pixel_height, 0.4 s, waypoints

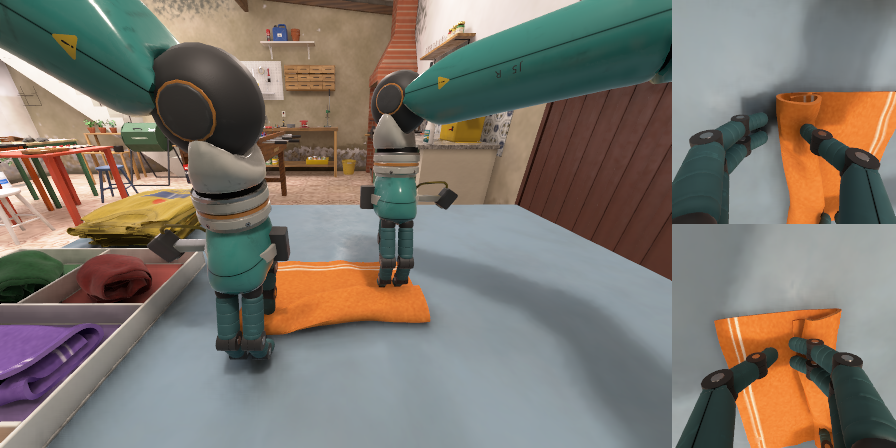R 80 218 304, 0 99 -13, -1 -13 -99, 11, tips 0 -15 145, 12 13 146, -12 13 147. L -88 227 216, -1 99 12, 1 -12 99, 35, tips 0 27 145, 12 -26 146, -12 -26 146. Base. Head 0 24. Camera 250, 0 41 91, 100 0 0

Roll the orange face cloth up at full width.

R387278020497500500495t500503499i500498499m500497499 L262322023500500500501t500500501i500500500m500500500 B500500500
